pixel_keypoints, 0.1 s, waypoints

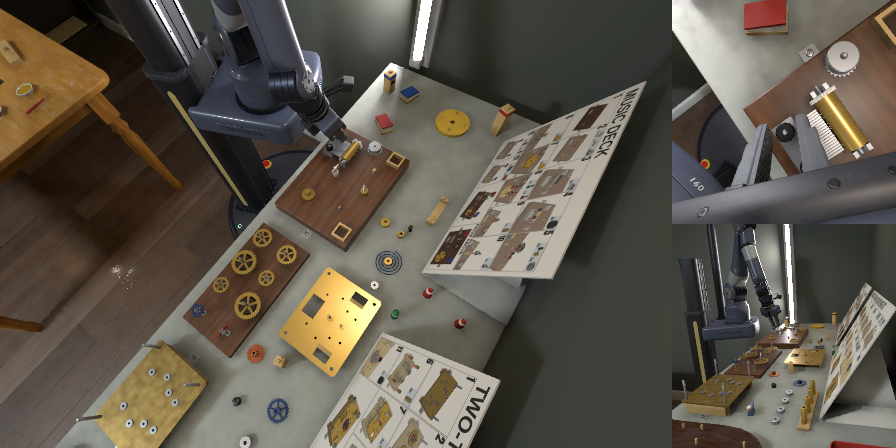R 6 -226 825, 40 17 90, 57 72 -39, 26. Base. Camera 720, -8 -42 -90

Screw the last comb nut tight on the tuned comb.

R495311499497354501508371501
